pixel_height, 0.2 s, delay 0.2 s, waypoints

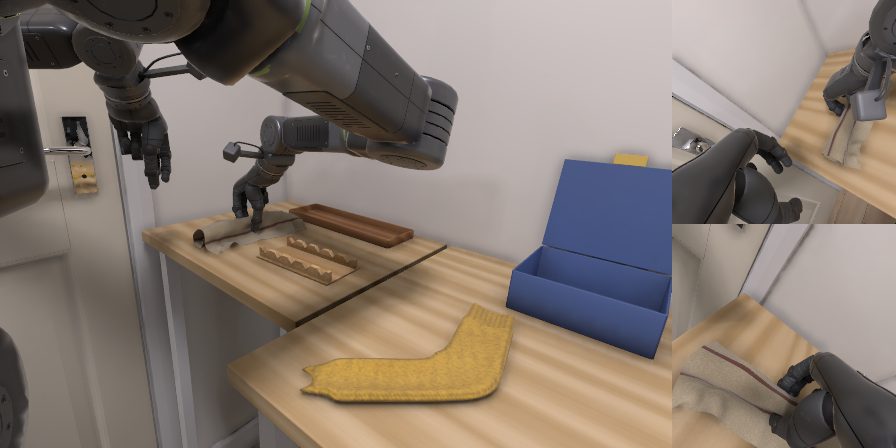R -177 249 768, 0 100 0, -71 0 70, 14, tips 15 31 124, 24 59 125, 6 60 125, -10 41 60, -21 40 54. L -296 123 620, 0 100 0, 26 0 -97, 38, tips 15 -21 124, 24 -74 126, 6 -73 126, -10 -40 66, -22 -39 59. Base. Camera 273, 1 30 95, 100 -3 0

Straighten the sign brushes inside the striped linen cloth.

R249222027500500500487t501511497i499493499m499494498r500501499l500501499 L156176151500500500501t500501500i500501500r500499499l500500499 B500500501
